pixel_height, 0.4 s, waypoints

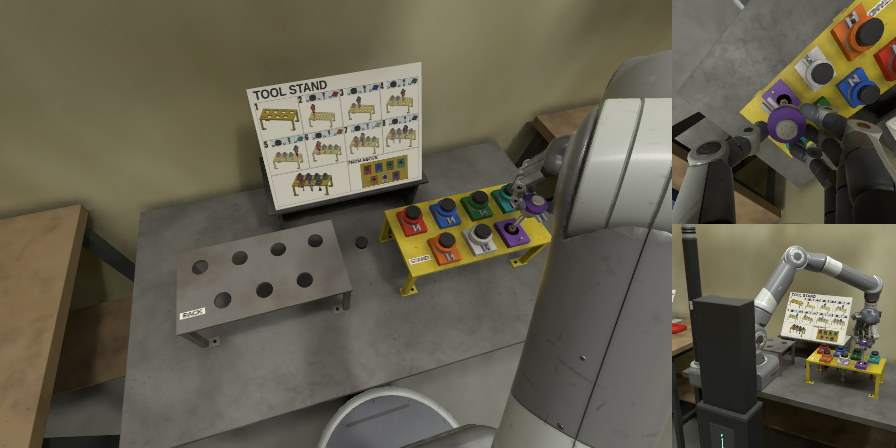R 455 563 428, -3 100 2, -87 -4 50, 42, tips 0 -31 175, 30 29 178, 0 35 178, -30 20 175. Base. Camera 839, 0 84 54, 100 0 0

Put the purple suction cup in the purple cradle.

R536201266500500500485t500518495i500490498m500482495r500500500 B500500500
